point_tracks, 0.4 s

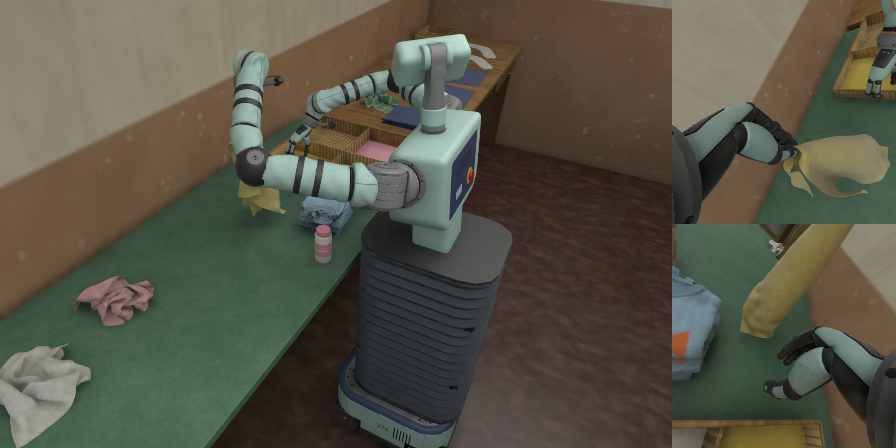R -130 -238 1716, -2 80 60, -82 33 -47, 35, tips 13 16 104, 18 63 105, 4 63 105. L -263 -310 1396, -2 80 60, 57 51 -65, 0, tips 12 -32 105, 18 -39 105, 3 -38 105. Base. Camera 1016, 2 -80 -60
0: (297.3, 124.7, 1.645)
1: (304.8, 153.9, 1.729)
2: (291.6, 158.0, 1.704)
3: (0.013, 0.016, 0.104)
4: (0.018, 0.063, 0.105)
5: (0.004, 0.063, 0.105)
10: (239.9, 74.6, 1.324)
11: (245.3, 116.8, 1.390)
12: (242.2, 114.3, 1.403)
13: (0.012, -0.032, 0.105)
14: (0.018, -0.039, 0.105)
15: (0.003, -0.038, 0.105)
base: (0.000, 0.000, 0.000)

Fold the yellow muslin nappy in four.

0: (297.5, 124.6, 1.645)
1: (305.1, 153.9, 1.730)
2: (291.7, 158.0, 1.704)
3: (0.013, 0.015, 0.104)
4: (0.018, 0.064, 0.106)
10: (240.3, 74.3, 1.324)
11: (245.8, 116.5, 1.390)
12: (242.6, 113.9, 1.403)
13: (0.017, -0.062, 0.089)
14: (0.015, -0.020, 0.093)
15: (0.005, -0.029, 0.099)
base: (-0.007, 0.106, -0.003)
